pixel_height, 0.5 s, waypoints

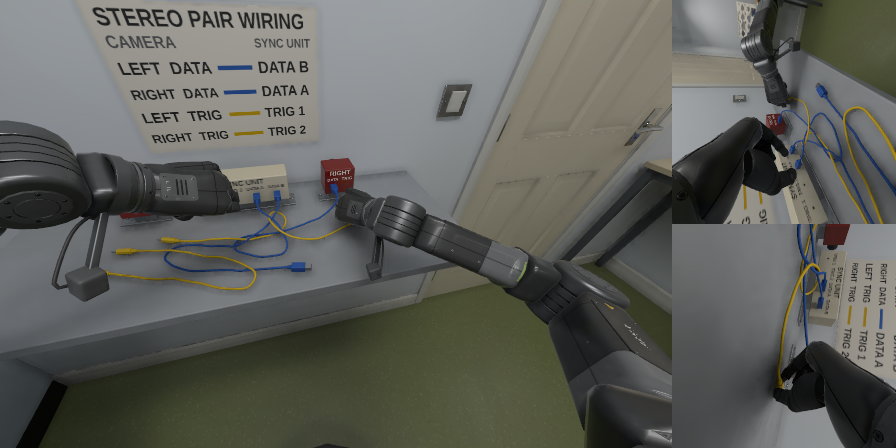R 65 384 483, 29 59 75, -93 -1 36, 1, tips 14 36 125, 15 60 127, 6 44 74, -10 40 66, -21 39 60. L -198 263 336, -18 71 69, -97 0 -24, 10, tips 15 -29 125, 15 -64 125, 6 -44 74, -10 -40 66, -21 -40 60. Base. Camera 395, 2 65 76, 100 -3 0

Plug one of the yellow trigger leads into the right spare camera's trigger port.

R357208023499488499499t503523490i504476489m500500494r500500494l501502495 L218209132500500500499t500499500i499499500m500500499r500500500l500500500 B500500500
